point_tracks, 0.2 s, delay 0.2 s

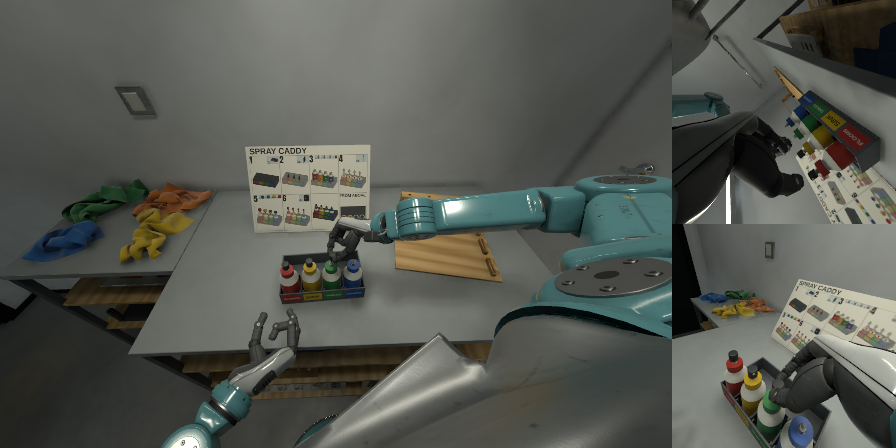R -5 74 559, -49 77 42, -45 -63 63, 4, tips 16 34 124, 16 60 125, 7 45 62. L -124 194 477, -15 -63 76, -99 11 -11, 23, tips 15 -20 124, 15 -74 125, 6 -44 74. Base. Head -32 45. Camera 616, 0 -71 -70
0: (358.9, 214.8, 0.509)
1: (335.0, 256.5, 0.551)
2: (330.7, 249.5, 0.567)
3: (0.016, 0.034, 0.124)
4: (0.016, 0.060, 0.125)
5: (0.007, 0.045, 0.062)
10: (272.8, 382.4, 0.386)
11: (265.4, 317.4, 0.475)
12: (286.4, 314.2, 0.479)
13: (0.015, -0.020, 0.124)
14: (0.015, -0.074, 0.125)
15: (0.006, -0.044, 0.074)
base: (0.000, 0.000, 0.000)
head: (-0.565, 0.781)

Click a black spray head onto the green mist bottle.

0: (357.4, 215.3, 0.507)
1: (333.2, 256.6, 0.551)
2: (329.6, 250.8, 0.563)
3: (0.017, 0.050, 0.118)
4: (0.018, 0.044, 0.119)
10: (272.9, 382.4, 0.386)
11: (265.5, 317.4, 0.475)
12: (286.4, 314.2, 0.479)
14: (0.015, -0.073, 0.125)
head: (-0.568, 0.779)
